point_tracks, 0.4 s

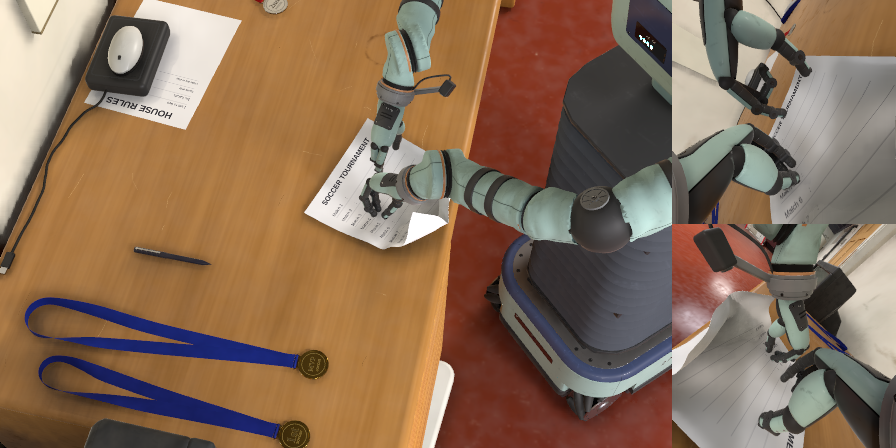R 91 -117 1722, 7 51 86, -51 76 -41, 29, tips 13 10 105, 13 68 106, 5 36 63. L 79 -23 1709, -10 63 77, 83 48 -28, 4, tips 12 -31 104, 18 -48 106, 3 -48 105. Camera 2253, -6 -49 -87
0: (385.3, 115.3, 1.619)
1: (393.6, 146.1, 1.732)
2: (379.8, 166.7, 1.712)
3: (0.013, 0.010, 0.105)
4: (0.013, 0.068, 0.106)
5: (0.005, 0.036, 0.063)
10: (390.1, 163.5, 1.616)
11: (386.0, 213.2, 1.705)
12: (374.3, 206.6, 1.712)
13: (0.012, -0.031, 0.104)
14: (0.018, -0.048, 0.106)
15: (0.003, -0.048, 0.105)

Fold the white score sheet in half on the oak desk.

0: (380.4, 129.8, 1.645)
1: (388.9, 159.3, 1.759)
2: (374.3, 179.0, 1.739)
10: (391.3, 153.6, 1.582)
11: (387.2, 204.5, 1.672)
12: (375.3, 197.8, 1.678)
13: (0.013, -0.031, 0.104)
14: (0.018, -0.048, 0.105)
15: (0.003, -0.048, 0.104)
